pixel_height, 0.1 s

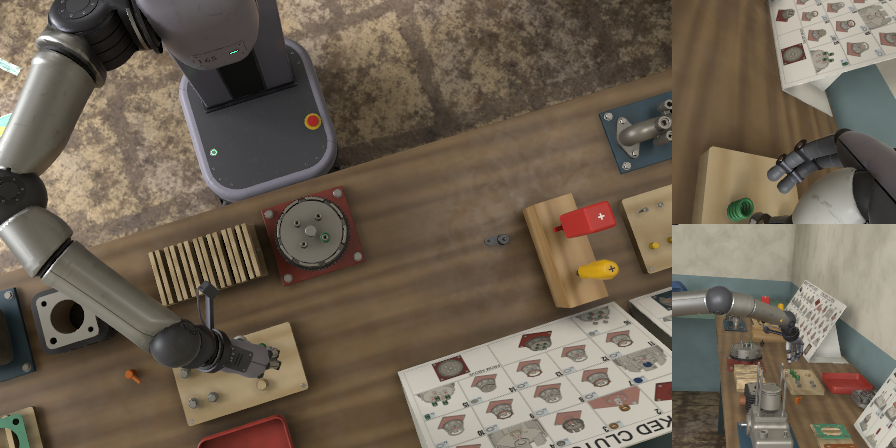R -133 1044 -99, 1 100 -1, 92 -1 -39, 27, tips 12 20 104, 20 59 105, 6 59 105, -8 34 55. Base. Camera 1122, 0 99 11, 100 0 0

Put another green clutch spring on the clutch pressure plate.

R258348067500500500499t500500500i500500500m500500500r500500500 B500500500
